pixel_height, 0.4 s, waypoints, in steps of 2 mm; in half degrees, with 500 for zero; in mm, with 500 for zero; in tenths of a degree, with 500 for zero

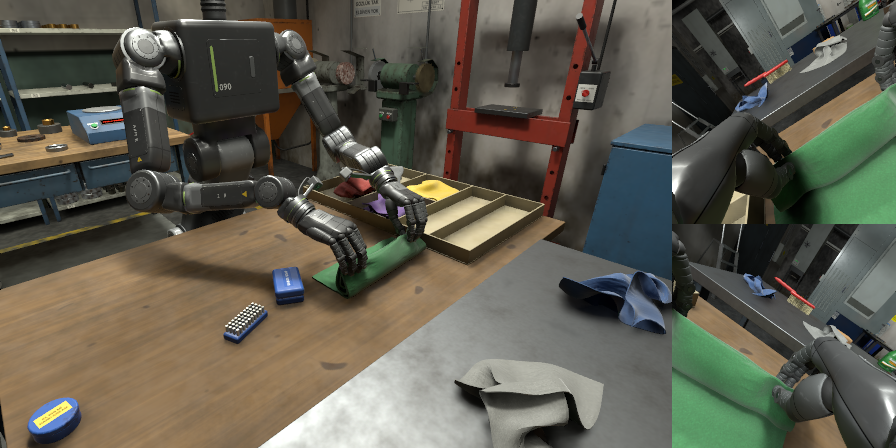R 32 414 701, 40 91 -13, 73 -40 -55, 3, tips 18 43 122, 19 63 126, 4 60 126, -13 55 122, -28 56 109. L 160 417 832, 14 91 -40, -57 40 72, 3, tips 17 -43 122, 20 -62 126, 4 -60 126, -12 -54 122, -28 -55 110. Base. Camera 1272, -1 42 91, 100 2 0

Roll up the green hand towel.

R345262425491500488497t500522489i500479492m500490495r500498499l500501500 L397234425488500490497t502477489i500521492m500510495r500501500l500500500 B500500500
